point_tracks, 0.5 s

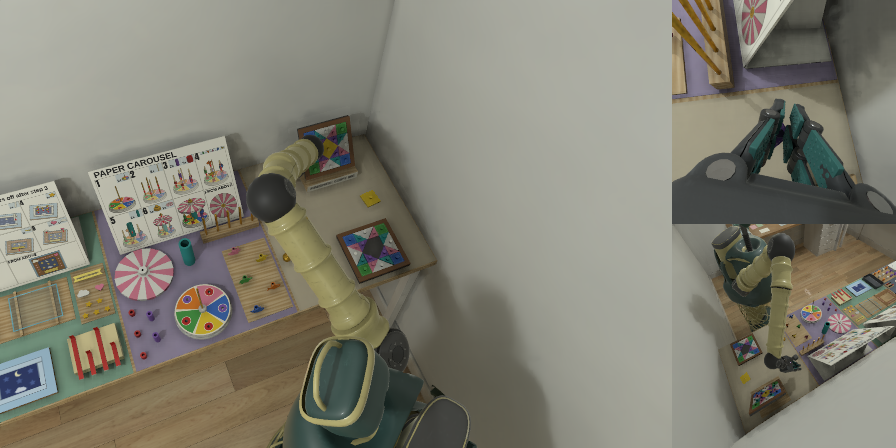R -216 -144 1890, -59 40 70, 2 -86 51, 10. Base. Camera 2452, 10 -51 -85
0: (290.5, 164.4, 1.806)
1: (271.6, 184.7, 1.882)
2: (272.3, 177.5, 1.898)
base: (0.000, 0.000, 0.000)

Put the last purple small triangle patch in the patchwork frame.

0: (325.8, 180.9, 1.782)
1: (305.4, 197.4, 1.866)
2: (306.6, 192.5, 1.877)
